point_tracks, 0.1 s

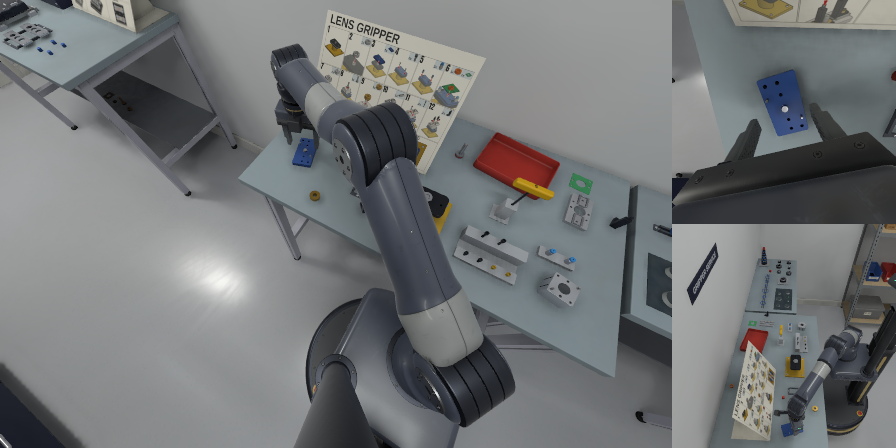R -97 -244 738, 0 43 90, 98 19 -9, 72. Base. Head 30 64. Camera 611, 0 -44 -90
0: (296.4, 106.3, 0.630)
1: (287.2, 138.4, 0.742)
2: (317.2, 143.3, 0.734)
base: (0.000, 0.000, 0.000)
head: (0.525, 1.118)

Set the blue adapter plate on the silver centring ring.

0: (297.0, 108.1, 0.635)
1: (287.7, 139.7, 0.748)
2: (317.5, 144.6, 0.740)
head: (0.523, 1.117)
